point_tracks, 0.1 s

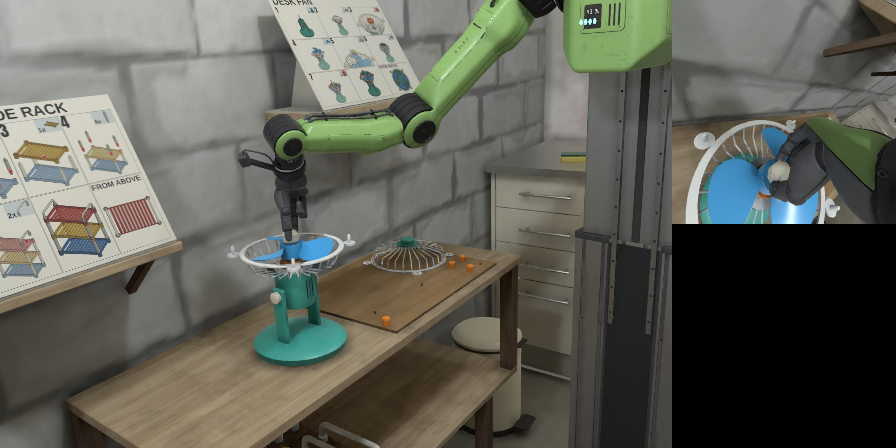R -95 18 1263, 8 99 13, 0 -13 99, 26, tips 17 26 124, 24 66 125, 7 66 124, -10 40 59. Base. Camera 613, -7 -96 -27
0: (284.0, 173.8, 1.248)
1: (288.3, 233.1, 1.240)
2: (289.8, 230.1, 1.285)
3: (0.017, 0.026, 0.124)
4: (0.024, 0.066, 0.125)
5: (0.007, 0.066, 0.124)
6: (-0.010, 0.040, 0.059)
base: (0.000, 0.000, 0.000)

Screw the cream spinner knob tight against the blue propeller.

0: (284.9, 173.9, 1.242)
1: (285.8, 233.1, 1.247)
2: (292.3, 230.3, 1.276)
3: (0.016, 0.045, 0.119)
4: (0.023, 0.057, 0.123)
5: (0.006, 0.058, 0.122)
6: (-0.010, 0.041, 0.058)
